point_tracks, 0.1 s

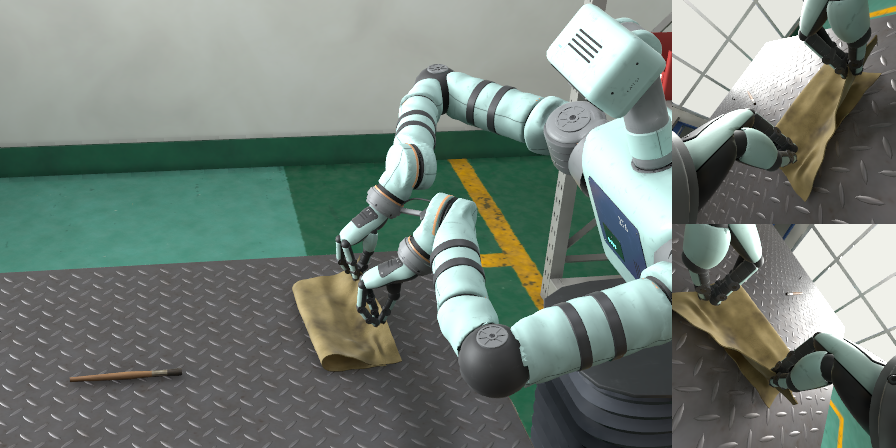R 33 82 1647, -3 88 48, -92 16 -35, 0, tips 13 33 106, 20 41 105, 3 38 106. L 66 145 1536, -3 88 48, 100 0 6, 0, tips 11 -34 104, 19 -42 105, 3 -43 105. Camera 913, 3 -88 -47
0: (357.5, 208.2, 1.590)
1: (360.0, 270.5, 1.651)
2: (349.1, 272.6, 1.644)
3: (0.013, 0.033, 0.106)
4: (0.020, 0.041, 0.105)
5: (0.003, 0.038, 0.106)
10: (381.0, 249.5, 1.479)
11: (383.4, 315.6, 1.537)
12: (370.7, 315.7, 1.536)
13: (0.011, -0.034, 0.104)
14: (0.019, -0.042, 0.105)
15: (0.003, -0.043, 0.105)

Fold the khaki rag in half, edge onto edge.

0: (357.6, 208.2, 1.590)
1: (360.0, 270.4, 1.651)
2: (349.1, 272.5, 1.644)
3: (0.014, 0.049, 0.100)
4: (0.017, 0.032, 0.102)
5: (0.004, 0.033, 0.103)
10: (386.5, 250.9, 1.487)
11: (396.0, 316.4, 1.546)
12: (368.9, 317.0, 1.543)
13: (0.011, -0.018, 0.104)
14: (0.020, -0.058, 0.106)
15: (0.003, -0.055, 0.105)
